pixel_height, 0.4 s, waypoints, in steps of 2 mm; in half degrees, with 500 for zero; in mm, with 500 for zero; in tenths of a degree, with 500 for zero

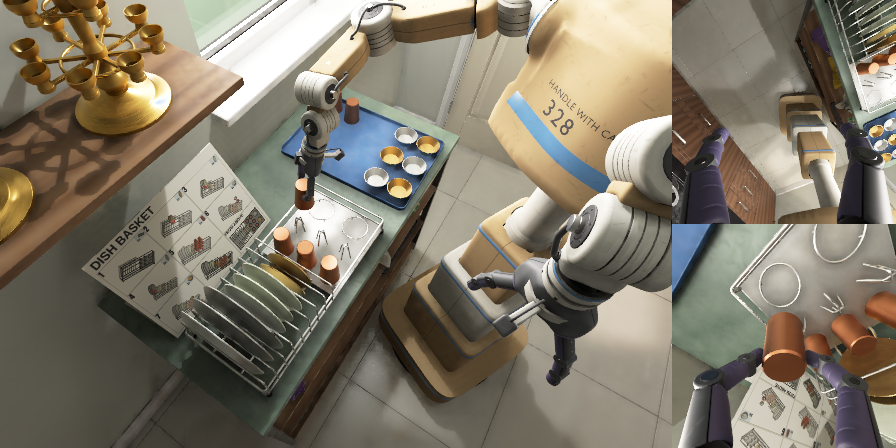R -84 839 638, -23 97 -6, 25 0 -97, 41, tips 0 -29 145, 0 29 146. L 242 510 155, 0 100 0, -52 0 86, 126, tips 0 75 146, 0 -74 147. Base. Camera 1848, 1 85 53, 100 -1 0

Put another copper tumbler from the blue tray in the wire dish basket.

R295200500500500501485t500525491i500464485 L512327669 B500500500
